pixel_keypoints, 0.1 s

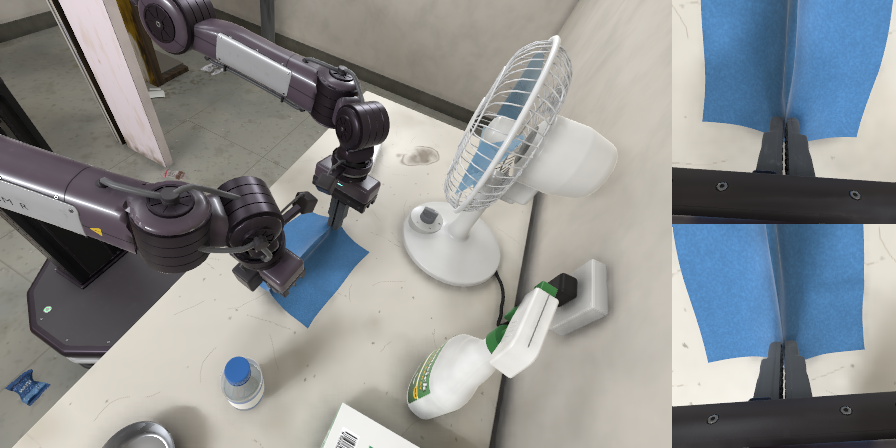R -103 98 537, -2 53 85, 80 52 -30, 2. L -1 -5 634, -20 70 69, -80 -52 30, 2. Camera 1333, 13 -60 -79

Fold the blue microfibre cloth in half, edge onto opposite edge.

R423517440435570449447584442 L515400452498478457510489450
